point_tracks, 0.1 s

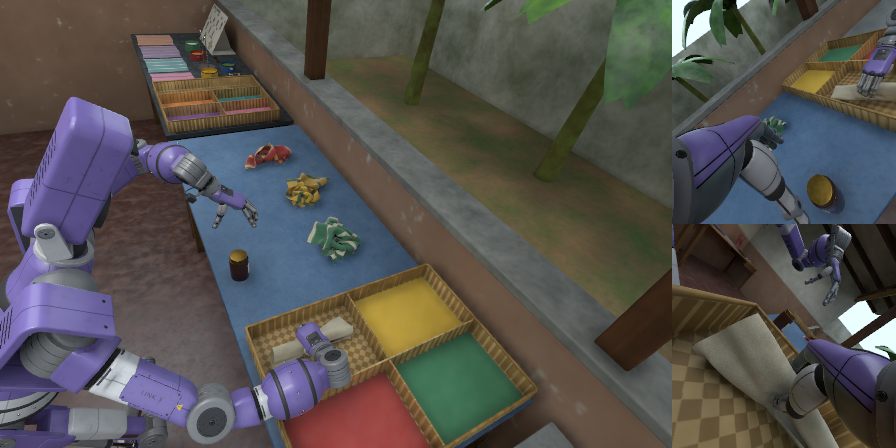R -88 352 1090, -10 42 90, -52 -79 31, 8, tips 16 36 124, 21 57 125, 4 61 125, -13 60 122. L -315 1 1149, -11 75 66, -97 6 -23, 96, tips 15 11 123, 21 -105 124, 4 -105 126, -12 -106 122. Base. Camera 1025, 11 -74 -66
0: (306.5, 336.2, 0.982)
1: (307.4, 346.4, 1.085)
2: (302.7, 338.0, 1.094)
3: (0.016, 0.036, 0.124)
4: (0.021, 0.057, 0.125)
5: (0.004, 0.061, 0.125)
6: (-0.013, 0.060, 0.122)
10: (230.7, 192.3, 1.070)
11: (214.3, 224.3, 1.136)
12: (252.9, 222.1, 1.162)
13: (0.015, 0.011, 0.123)
14: (0.021, -0.105, 0.124)
15: (0.004, -0.105, 0.126)
16: (-0.012, -0.106, 0.122)
base: (0.000, 0.000, 0.000)

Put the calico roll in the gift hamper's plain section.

0: (308.2, 338.6, 0.980)
1: (307.5, 347.5, 1.085)
2: (304.1, 341.3, 1.091)
3: (0.017, 0.054, 0.118)
4: (0.020, 0.048, 0.122)
5: (0.004, 0.055, 0.124)
6: (-0.012, 0.057, 0.121)
10: (230.7, 192.3, 1.070)
11: (214.3, 224.3, 1.136)
12: (252.8, 222.1, 1.162)
13: (0.015, 0.011, 0.124)
14: (0.021, -0.105, 0.125)
